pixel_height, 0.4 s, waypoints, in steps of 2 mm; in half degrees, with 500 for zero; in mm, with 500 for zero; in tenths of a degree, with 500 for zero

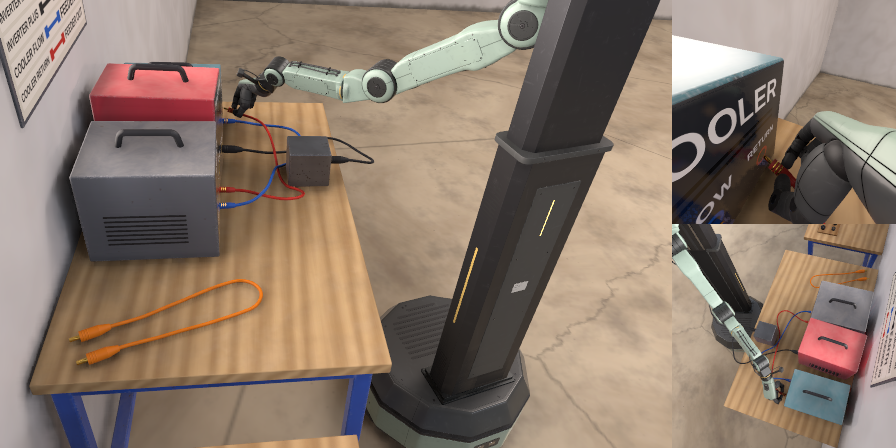R -266 882 1703, -45 89 -12, -25 1 97, 3, tips 23 39 129, 24 68 131, 8 54 76, -14 51 68. Base. Camera 1725, 5 61 79, 100 -8 0

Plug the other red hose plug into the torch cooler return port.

R232112422500500500497t500509496i501493497m500500501r500499501 B500500500
